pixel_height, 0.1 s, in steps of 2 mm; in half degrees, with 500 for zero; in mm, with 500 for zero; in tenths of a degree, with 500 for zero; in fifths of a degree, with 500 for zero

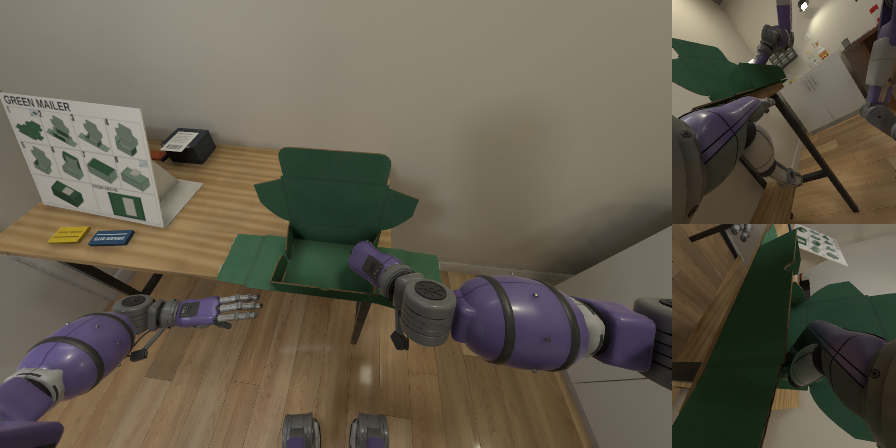R 82 465 266, 26 71 66, -88 -10 46, 0, tips 11 47 121, 16 57 127, 7 45 63, -10 43 56. L -261 627 162, 57 82 8, -81 57 -11, 96, tips 15 -2 124, 26 -140 101, 4 -143 110, -17 -140 102. Base. Head 0 52. Camera 1307, 0 79 62, 100 0 0

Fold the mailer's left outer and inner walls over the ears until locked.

R370256420499500499500t508533480i511452469m500500500r500500500 L237320342500500496500t500500500i500497496m500495496r500498498 B500500500 E500500
